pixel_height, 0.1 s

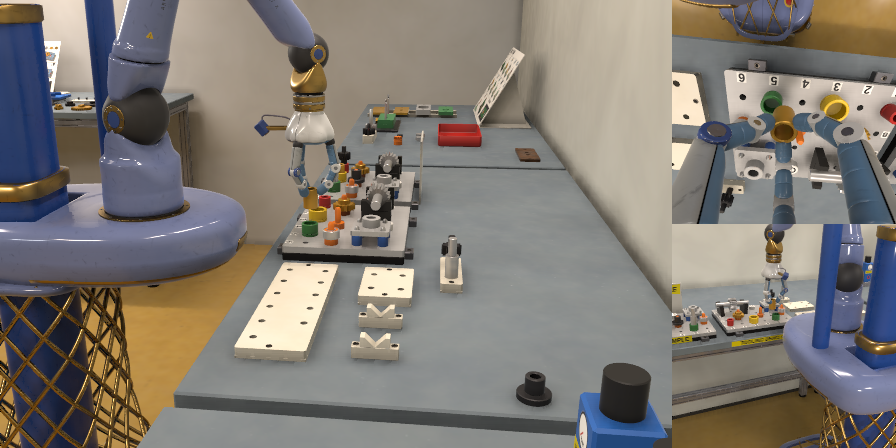R -52 345 1335, 0 100 -1, 54 1 84, 22, tips 0 -19 146, 16 9 146, -17 9 146. Base. Camera 446, 0 30 95, 100 1 0

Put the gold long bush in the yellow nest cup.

R312184100501500500485t500516492i480488488m519489489 B500500500
